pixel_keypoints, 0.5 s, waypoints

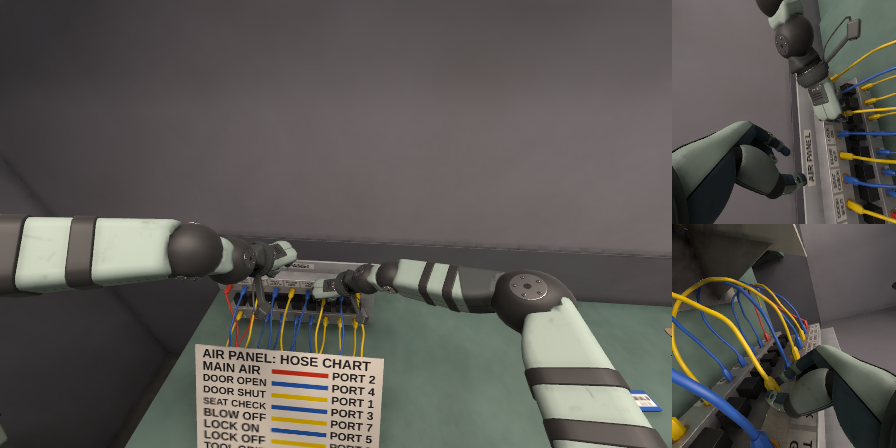R -39 223 668, -10 53 84, -99 -12 -4, 3, tips 14 27 104, 14 48 106, 6 38 53, -9 37 47. L -131 107 530, -28 50 82, -71 47 -53, 17, tips 12 -19 105, 13 -60 105, 5 -36 62, -8 -34 55. Base. Camera 1598, 0 -82 -58

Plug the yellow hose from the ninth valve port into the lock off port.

R488597487489609498484608498t500512496i502489496m500500500r500500500 L449535501436574497451558504t500500500m500500501r500500499 B500500500
